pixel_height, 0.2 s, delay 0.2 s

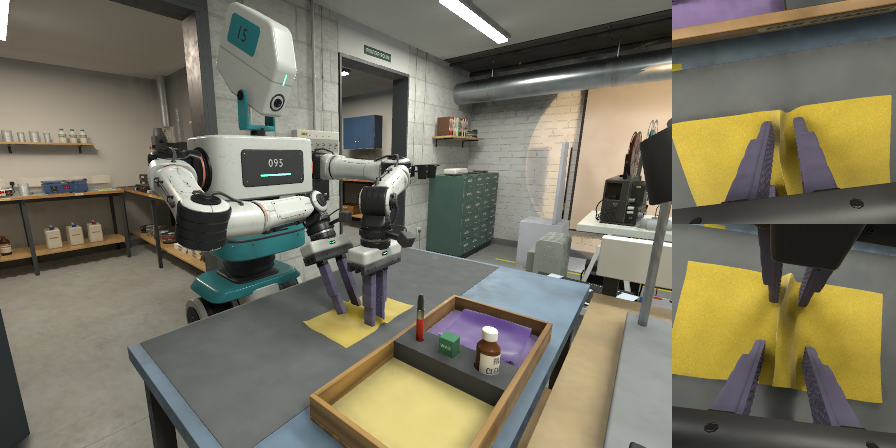R 26 344 713, 34 88 -33, -70 0 -71, 42. L 82 349 661, 0 100 -1, -70 0 -72, 23. Base. Camera 364, 0 20 98, 100 1 0

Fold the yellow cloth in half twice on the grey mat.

R347306016500500501496 L374318012500500500494 B500500500
